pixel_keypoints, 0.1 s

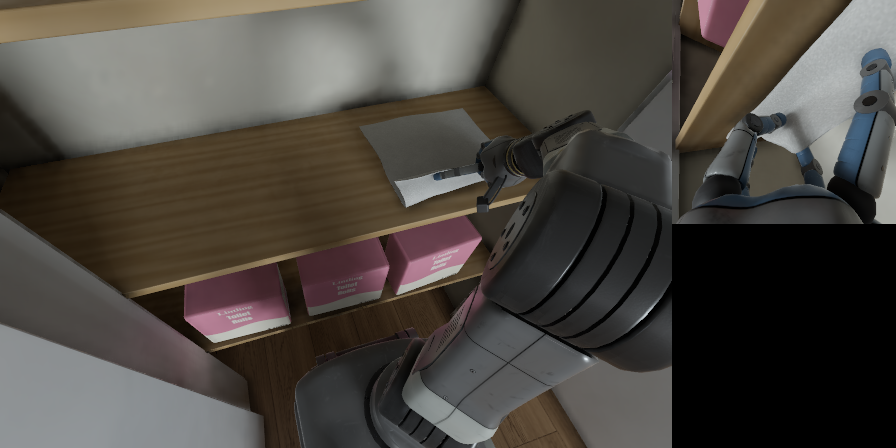R 287 -112 610, -1 -7 100, -21 -97 -7, 1, tips 0 -6 122, 91 0 113, 0 9 122, -59 0 123. Camera 1338, 0 -57 -82

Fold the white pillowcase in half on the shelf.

R671380522637403518637393519t500504498i500500501m500490495r500500500
